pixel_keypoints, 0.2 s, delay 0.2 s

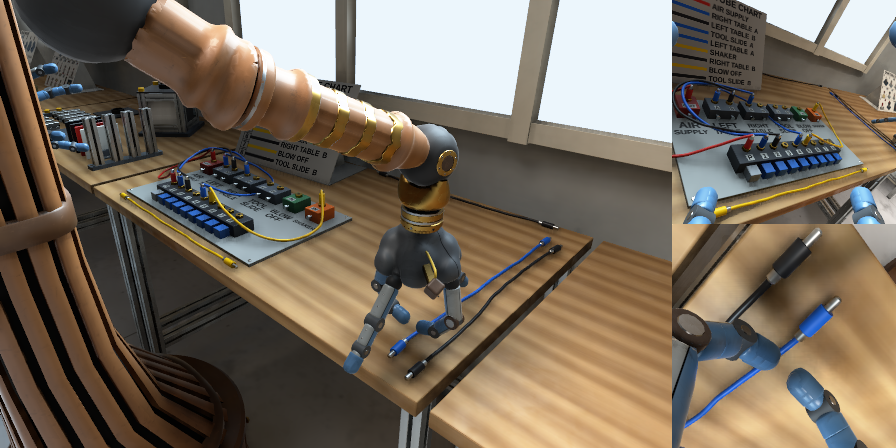R 122 162 753, 0 90 44, -72 -30 63, 16, tips 0 -18 163, 144 0 159, 0 17 163, -146 0 158. L -663 -279 1167, 98 -10 16, 4 -71 -70, 195, tips 0 110 179, 110 0 179, 0 -109 179, -109 0 179. Camera 505, 0 -90 -44

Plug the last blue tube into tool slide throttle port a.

R580559508586664506565647510t500500500i503500498m500500500r500500500 L179335500216269500247384500t500501500i500500500m500500500r499500500
